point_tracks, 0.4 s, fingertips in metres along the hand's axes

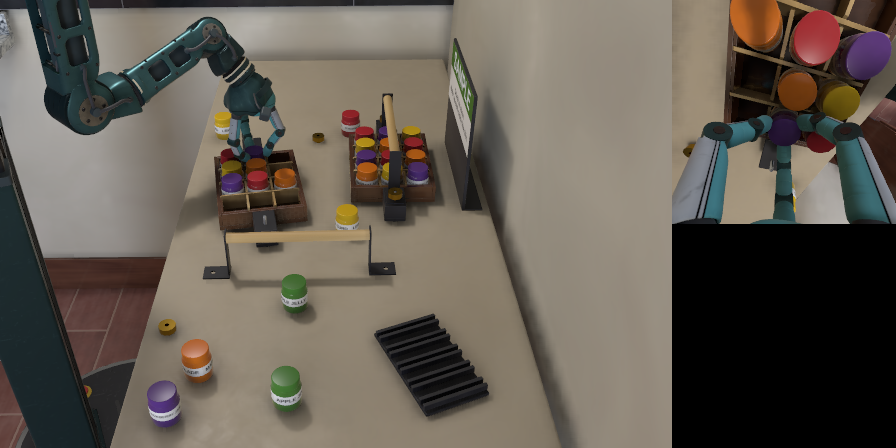R -164 -149 1448, 2 81 58, -100 -4 8, 31, tips 0 -24 152, 22 13 152, -20 11 151. Base. Camera 1632, -1 -81 -59
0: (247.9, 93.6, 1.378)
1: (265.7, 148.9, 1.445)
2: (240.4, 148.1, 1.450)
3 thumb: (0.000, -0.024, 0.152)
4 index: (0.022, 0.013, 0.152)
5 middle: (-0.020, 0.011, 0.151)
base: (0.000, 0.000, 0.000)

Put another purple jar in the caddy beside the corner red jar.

0: (248.3, 92.2, 1.376)
1: (266.4, 147.6, 1.444)
2: (240.4, 146.8, 1.448)
3 thumb: (0.000, -0.025, 0.152)
4 index: (0.023, 0.014, 0.152)
5 middle: (-0.021, 0.012, 0.152)
base: (0.000, 0.000, 0.001)
